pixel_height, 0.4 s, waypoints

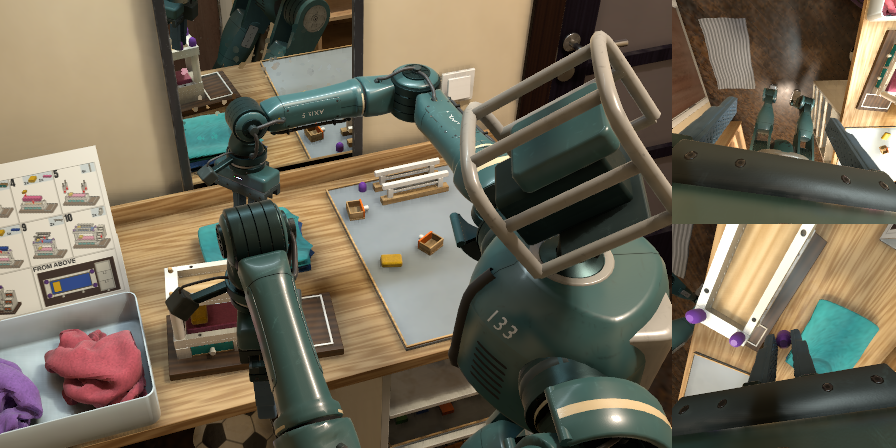R -174 987 1152, -7 99 -11, -83 0 55, 18. L -92 770 638, 0 100 0, -6 0 100, 110. Base. Camera 1205, -1 65 76, 100 1 0

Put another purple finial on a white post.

R182237236500478501491 L266367435500500500500 B500500500
